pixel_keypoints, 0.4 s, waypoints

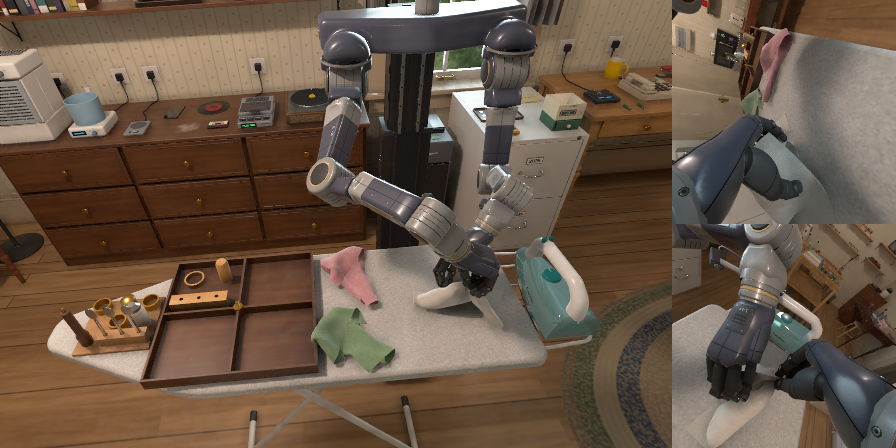R 286 124 863, 4 72 69, 99 -11 5, 0, tips 17 44 125, 22 56 126, 4 50 125, -13 47 122, -28 49 109. L 297 140 957, 8 98 20, 100 -7 -6, 64, tips 15 -7 125, 21 -86 125, 4 -86 125, -13 -86 122, -27 -89 109. Base. Camera 1649, -5 -77 -64

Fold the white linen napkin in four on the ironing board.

R642527500625585500636583500t501523490i498487495m500495497r500500500l500500501 L622517502639588502607591501t500500500i500500500m500500500r500500500l500500500 B500500500
